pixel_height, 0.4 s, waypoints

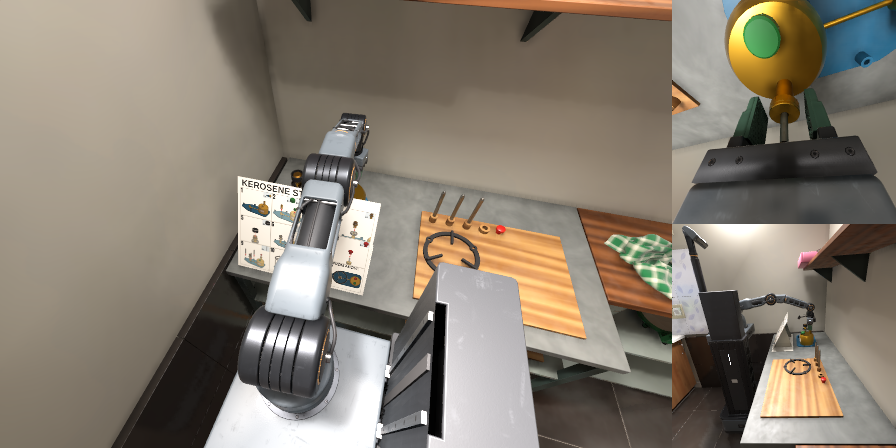R 51 673 741, 1 100 0, -91 0 42, 47. Base. Head -75 52. Camera 836, 0 79 61, 100 0 0

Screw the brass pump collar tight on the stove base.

R350173163500500500491 B500500500 E500500
